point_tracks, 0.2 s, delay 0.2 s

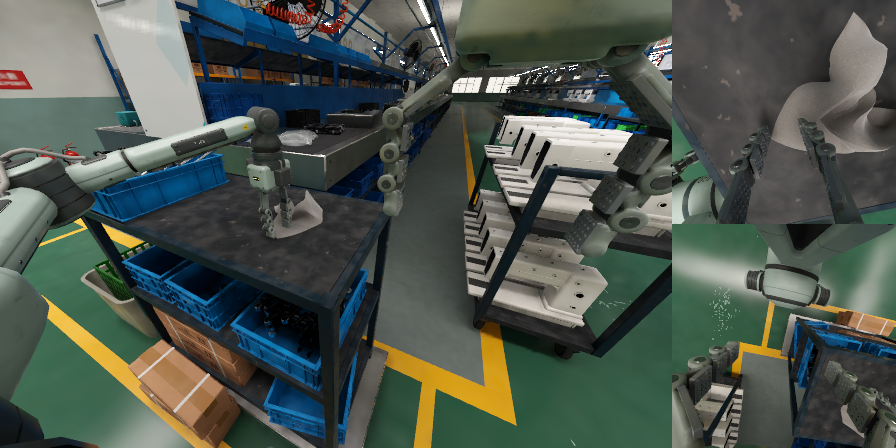R 109 2 178, 0 86 51, -90 -22 37, 116. L -147 3 572, 0 86 51, 51 -44 74, 43. Camera 1178, 0 -86 -51
0: (544.9, 28.4, 0.116)
1: (585.7, 248.1, 0.152)
2: (387.7, 208.9, 0.203)
10: (270.7, 179.2, 0.511)
11: (285.8, 219.1, 0.596)
12: (268.4, 230.0, 0.549)

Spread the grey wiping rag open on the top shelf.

0: (544.9, 28.8, 0.116)
1: (585.6, 248.3, 0.152)
2: (387.7, 209.1, 0.203)
10: (270.8, 179.9, 0.512)
11: (280.7, 222.9, 0.582)
12: (274.3, 227.0, 0.564)
